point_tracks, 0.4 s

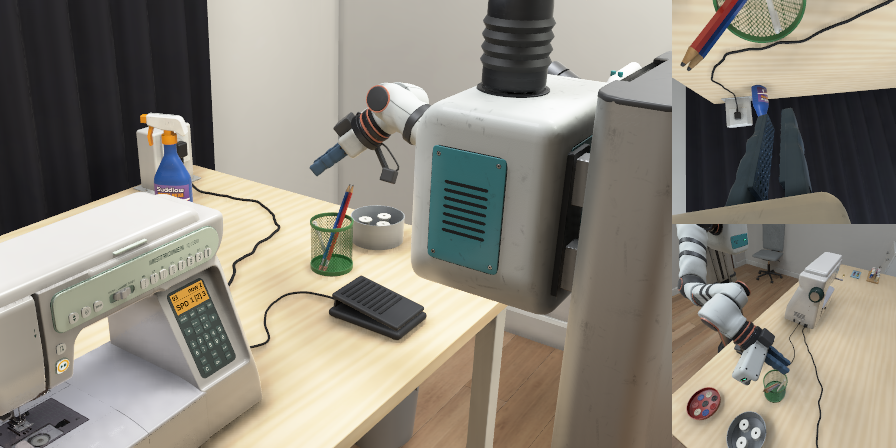R -31 -105 1494, -71 48 51, -29 46 -84, 14. Camera 699, 0 -92 -40
0: (366.1, 130.5, 1.433)
1: (320.9, 162.1, 1.509)
2: (315.3, 169.5, 1.480)

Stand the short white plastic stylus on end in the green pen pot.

0: (366.5, 122.4, 1.428)
1: (326.7, 146.9, 1.533)
2: (309.0, 170.1, 1.443)
